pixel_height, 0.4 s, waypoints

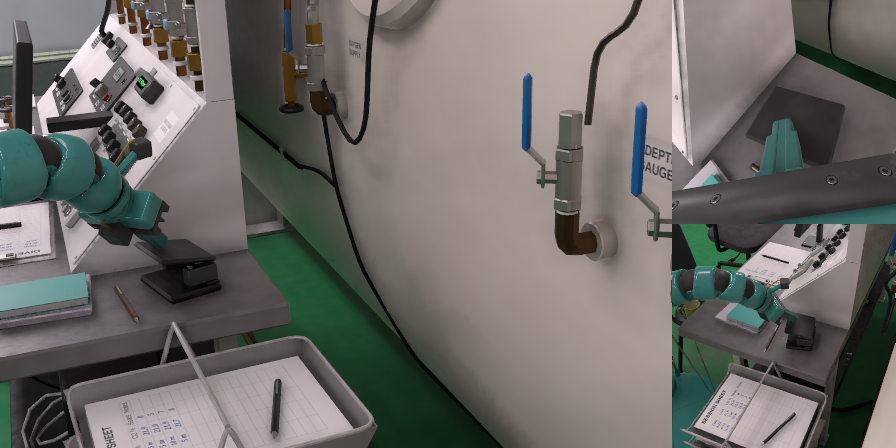R -288 461 1244, 28 71 65, 92 0 -39, 0. Camera 542, -2 34 94, 100 5 0

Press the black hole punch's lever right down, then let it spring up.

R147186167498500501571
